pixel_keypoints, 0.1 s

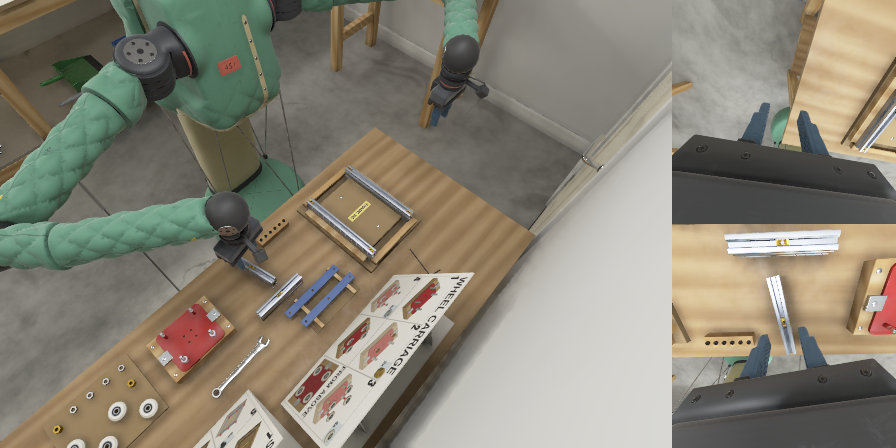R -220 81 960, -1 49 87, -52 74 -43, 40. L 298 -309 1127, -2 49 87, -68 63 -37, 40. Base. Camera 974, 2 -49 -87

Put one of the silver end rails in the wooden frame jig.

R400514502 L613290500 B500500500
